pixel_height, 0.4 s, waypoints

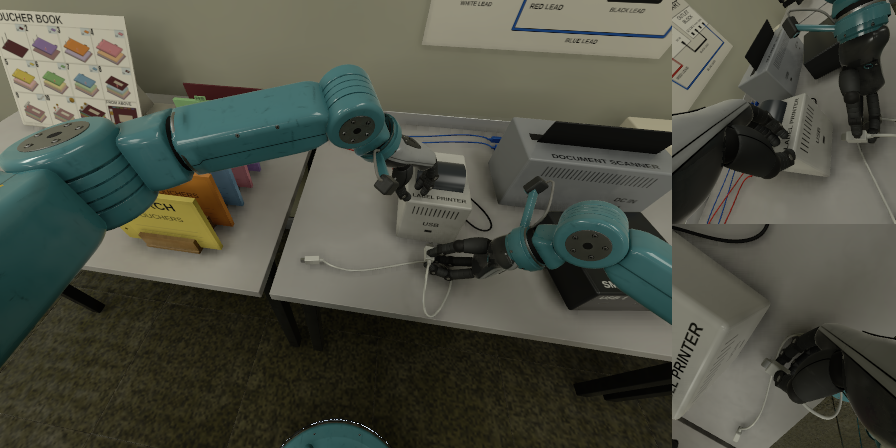R 177 433 270, -89 30 33, 29 95 -7, 3, tips 18 53 118, 25 73 125, 3 71 124. L 122 354 339, 4 100 3, -87 5 -48, 23, tips 18 -51 120, 21 -88 125, 4 -88 126. Base. Head 0 52. Camera 494, 0 79 61, 100 0 0

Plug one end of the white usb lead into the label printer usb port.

R430248058499500498497t500522486i498485497m502486494 L403198133500500500500t500500500i500500500m500500500
